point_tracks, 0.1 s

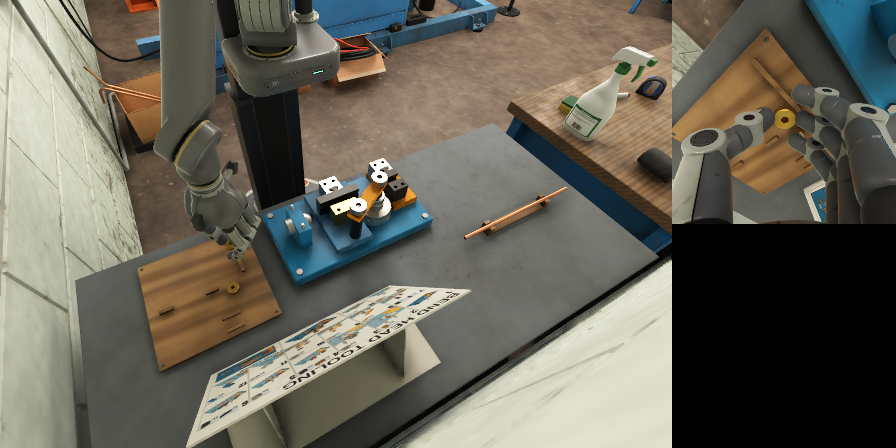R -236 35 757, -2 59 80, 96 23 -14, 22, tips 0 -23 176, 30 16 177, 0 23 179, -30 16 177. Base. Camera 729, 2 -59 -81
0: (214.7, 204.5, 0.661)
1: (220.2, 236.8, 0.760)
2: (237.5, 241.2, 0.754)
3: (0.000, -0.023, 0.176)
4: (0.030, 0.016, 0.177)
5: (0.000, 0.023, 0.179)
6: (-0.030, 0.016, 0.177)
base: (0.000, 0.000, 0.000)

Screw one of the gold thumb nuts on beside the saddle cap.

0: (236.1, 187.5, 0.657)
1: (241.4, 223.8, 0.754)
2: (253.6, 224.0, 0.755)
3: (0.000, -0.016, 0.174)
4: (0.030, 0.017, 0.177)
5: (0.000, 0.014, 0.176)
6: (-0.030, 0.017, 0.177)
